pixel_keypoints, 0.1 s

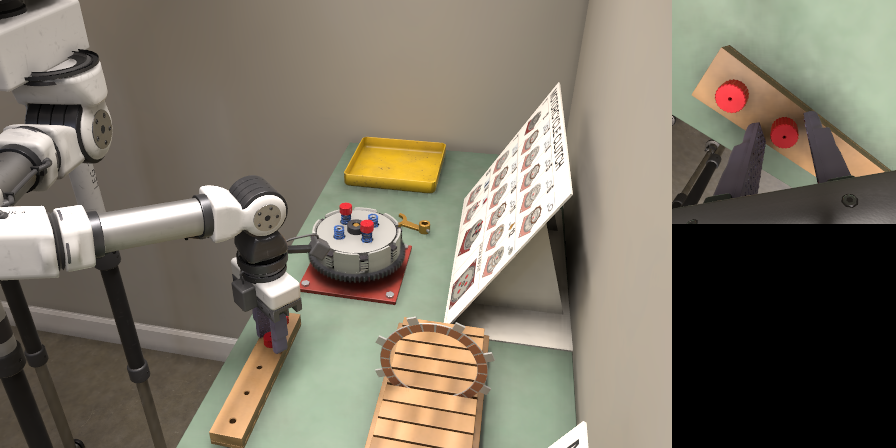R -95 166 969, 3 85 53, 60 41 -69, 34. Base. Camera 685, -3 -85 -53

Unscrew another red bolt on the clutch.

R428563497426646497445675497
